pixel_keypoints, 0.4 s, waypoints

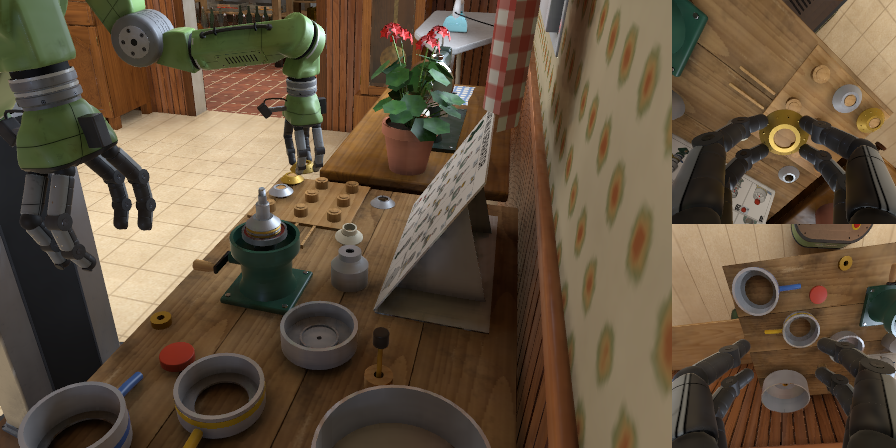R -255 14 595, 16 89 42, 37 -45 81, 72, tips 18 -44 147, 18 44 147, -18 44 147, -18 -44 147. L -68 -130 1145, 0 87 49, -35 -46 81, 32, tips 18 23 146, 18 -25 146, -18 -25 146, -18 26 147. Base. Camera 574, 1 -88 -48

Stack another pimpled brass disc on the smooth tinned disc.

R229360500235550496298489503t500500500i500500500m500500500r500500500 L445308353444399357450409363t500498500i500507498m500505499r500492497 B500500500
